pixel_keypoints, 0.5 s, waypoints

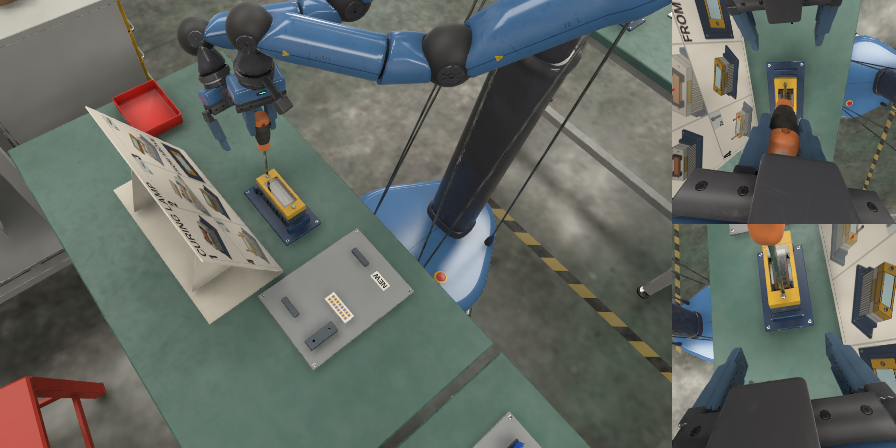R -208 -204 1094, 33 78 53, -76 55 -34, 92. L -147 -197 948, -6 48 87, 90 -35 26, 31. Base. Camera 1824, 5 -48 -88

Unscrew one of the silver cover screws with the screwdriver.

R384290500 L419284505429350501419354509 B500499500
